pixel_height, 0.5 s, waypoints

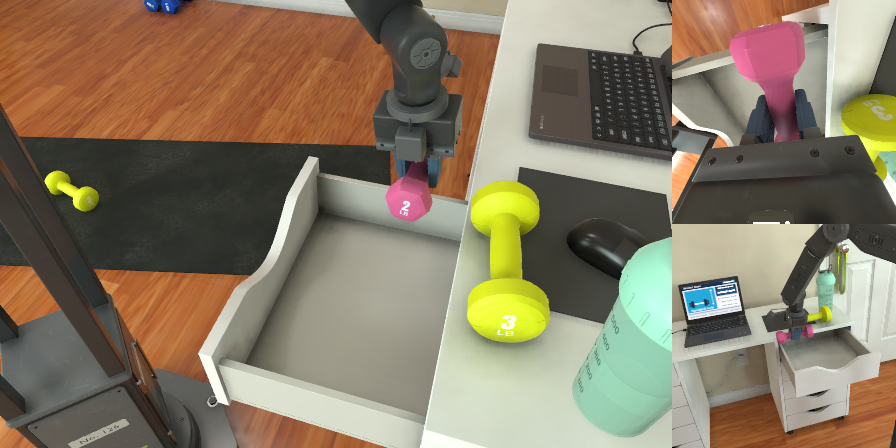R 103 434 521, 14 99 4, 94 -12 -33, 28. Camera 596, -1 72 70, 100 2 0

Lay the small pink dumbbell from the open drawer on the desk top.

R482130188500496481473
